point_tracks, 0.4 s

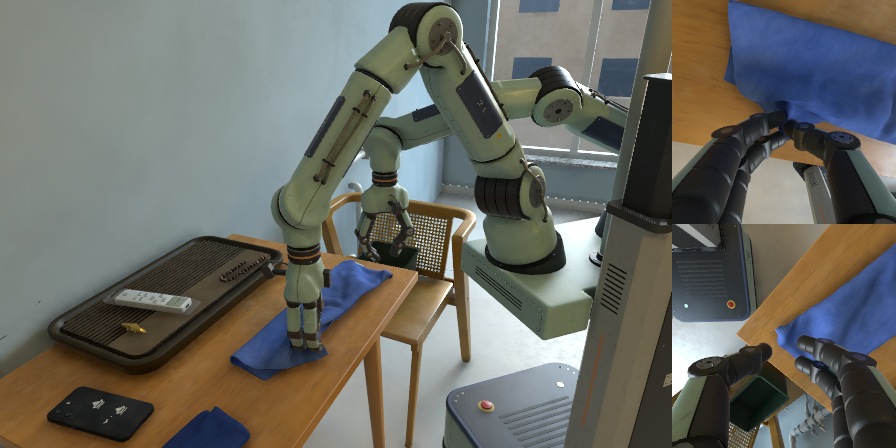R 120 65 1217, 4 91 41, -97 12 -19, 31, tips 0 -27 177, 15 26 178, -15 26 178. L -49 221 953, 4 91 41, 21 -41 89, 0, tips 0 11 177, 15 -7 178, -15 -8 178. Camera 1384, -4 -91 -41
0: (383.6, 204.4, 1.167)
1: (393.1, 247.8, 1.222)
2: (373.5, 250.6, 1.212)
3: (0.000, -0.027, 0.177)
4: (0.015, 0.026, 0.178)
5: (-0.015, 0.026, 0.178)
10: (305.6, 283.8, 0.904)
11: (311.0, 333.9, 0.962)
12: (308.3, 340.3, 0.944)
13: (0.000, 0.011, 0.177)
14: (0.015, -0.007, 0.178)
15: (-0.015, -0.008, 0.178)

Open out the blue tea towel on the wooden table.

0: (383.6, 204.4, 1.168)
1: (393.0, 247.9, 1.222)
2: (373.5, 250.6, 1.213)
3: (0.000, -0.028, 0.177)
5: (-0.015, 0.026, 0.179)
10: (303.8, 267.0, 0.866)
11: (310.1, 320.4, 0.923)
12: (306.0, 326.6, 0.906)
13: (0.000, -0.011, 0.166)
14: (0.015, 0.008, 0.171)
15: (-0.015, 0.008, 0.171)
